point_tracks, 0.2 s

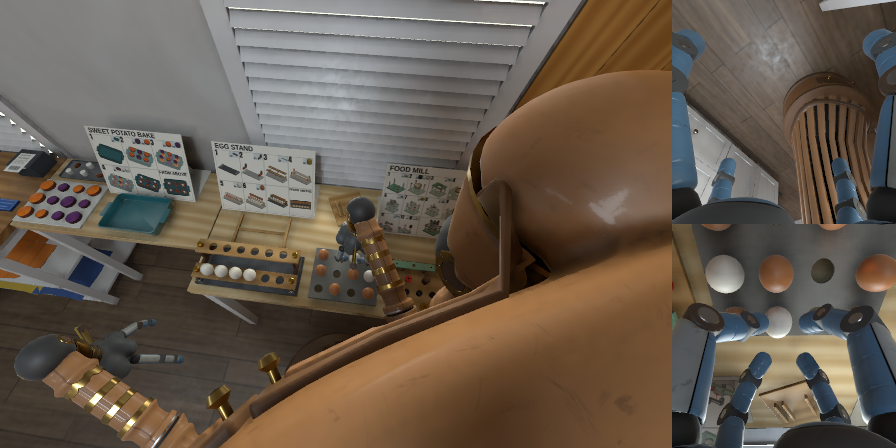R 65 104 968, -1 50 87, -61 -69 39, 51, tips 0 -36 178, 35 0 179, 0 35 179, -35 0 179. L -571 404 758, 0 50 86, -7 -86 50, 195, tips 0 110 179, 110 0 179, 0 -110 179, -110 0 179. Base. Camera 990, 0 -50 -86
0: (355.0, 236.5, 0.864)
1: (358.5, 258.2, 0.954)
2: (346.4, 244.1, 0.982)
3: (0.000, -0.036, 0.178)
4: (0.035, 0.000, 0.179)
5: (0.000, 0.035, 0.179)
6: (-0.035, 0.000, 0.179)
10: (108.0, 359.5, 0.655)
11: (149.9, 322.6, 0.812)
12: (126.8, 406.5, 0.704)
13: (0.000, 0.110, 0.179)
14: (0.110, 0.000, 0.179)
15: (0.000, -0.110, 0.179)
16: (-0.110, 0.000, 0.179)
base: (0.000, 0.000, 0.000)

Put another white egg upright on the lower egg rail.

0: (357.4, 237.2, 0.878)
1: (361.1, 258.6, 0.968)
2: (349.0, 244.9, 0.996)
5: (0.000, 0.036, 0.179)
10: (108.0, 359.5, 0.655)
11: (149.9, 322.6, 0.813)
12: (126.8, 406.5, 0.704)
